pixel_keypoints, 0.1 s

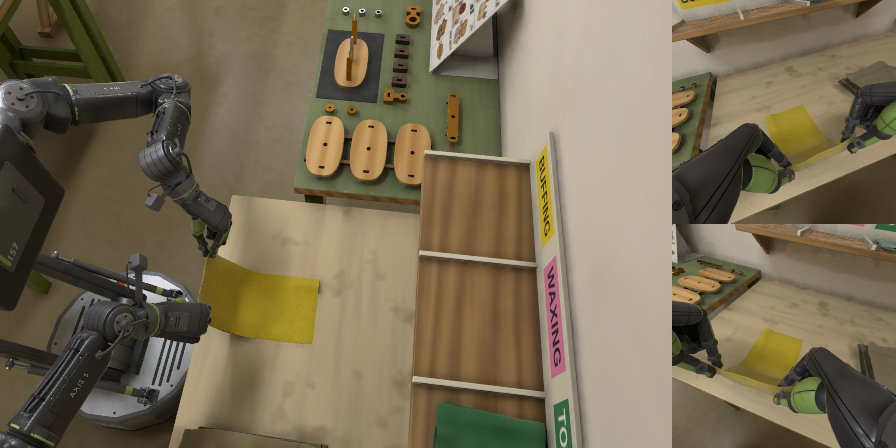R -281 168 1063, -8 2 100, 98 17 7, 0, tips 14 40 126, 16 55 127, 6 45 62, -10 43 56, -22 42 51. L -269 59 1114, -18 79 58, -98 -17 -7, 0, tips 15 -39 125, 16 -52 126, 6 -45 63, -10 -43 56, -22 -42 51. Base. Camera 1145, -1 -47 -88

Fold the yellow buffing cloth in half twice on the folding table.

R359633488357617487367619489t501515495i502486495m500499501r500500500l500500500 L384468488368533485381537488t501488496i502511496m500500500r500500500l501501501
